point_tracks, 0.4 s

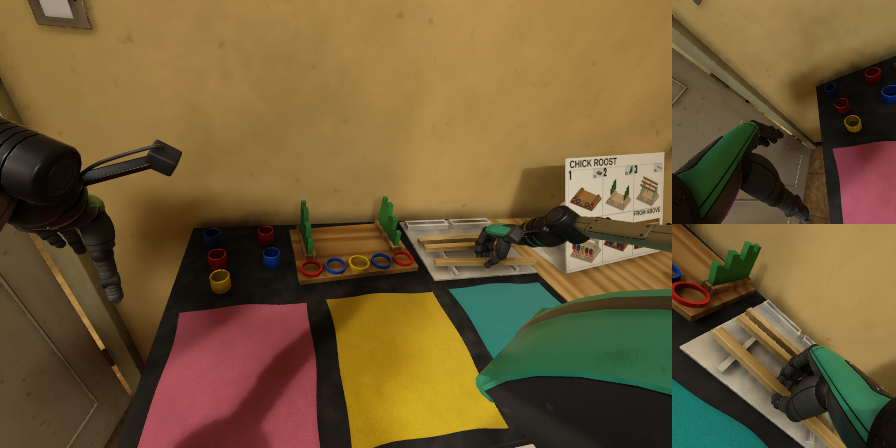R 384 90 760, -10 78 62, -29 -62 73, 11, tips 16 32 125, 21 59 125, 4 56 126, -12 54 121, -27 54 110. L -305 56 395, -9 82 56, 61 49 -62, 96, tips 15 12 123, 21 -106 124, 4 -106 125, -13 -107 122, -28 -104 102. Base. Head -38 28. Camera 1300, 9 -82 -56
0: (505.2, 221.6, 0.685)
1: (487.7, 262.2, 0.748)
2: (479.9, 253.8, 0.771)
3: (0.016, 0.032, 0.125)
4: (0.021, 0.059, 0.125)
5: (0.004, 0.056, 0.126)
6: (-0.012, 0.054, 0.121)
7: (-0.027, 0.054, 0.110)
10: (69.8, 184.4, 0.327)
11: (113.5, 292.3, 0.358)
12: (102.5, 241.8, 0.431)
13: (0.015, 0.012, 0.123)
14: (0.021, -0.106, 0.124)
15: (0.004, -0.106, 0.125)
16: (-0.013, -0.107, 0.122)
17: (-0.028, -0.104, 0.102)
base: (0.000, 0.000, 0.000)
head: (-0.662, 0.490)

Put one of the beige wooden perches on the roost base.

0: (508.1, 216.3, 0.676)
1: (488.7, 256.3, 0.743)
2: (483.5, 250.9, 0.758)
3: (0.016, 0.049, 0.119)
4: (0.021, 0.050, 0.122)
5: (0.005, 0.049, 0.123)
6: (-0.012, 0.052, 0.121)
10: (69.8, 184.4, 0.327)
11: (113.6, 292.3, 0.358)
12: (102.5, 241.7, 0.431)
